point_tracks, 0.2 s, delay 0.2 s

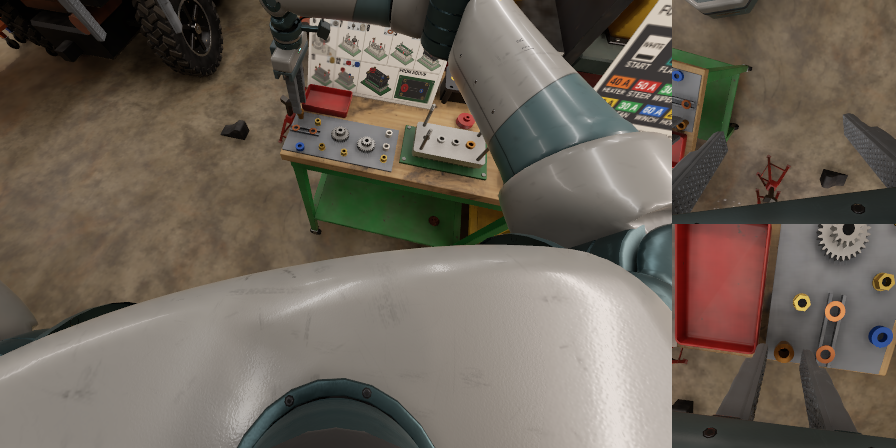R -110 -361 672, 0 36 93, -24 91 -35, 36. L -369 -365 414, 0 36 93, -98 16 -6, 128. Head -10 69. Camera 551, 0 -36 -93
0: (291.2, 61.2, 0.560)
1: (301.1, 95.9, 0.682)
2: (295.6, 109.3, 0.662)
10: (61.3, -80.0, 0.302)
11: (93.1, 29.7, 0.409)
12: (176.6, 21.2, 0.418)
head: (-0.176, 1.201)

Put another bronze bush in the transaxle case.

0: (291.6, 66.3, 0.573)
1: (301.2, 99.5, 0.695)
2: (295.8, 112.8, 0.675)
10: (61.5, -79.9, 0.302)
11: (93.1, 29.7, 0.409)
12: (176.7, 21.2, 0.419)
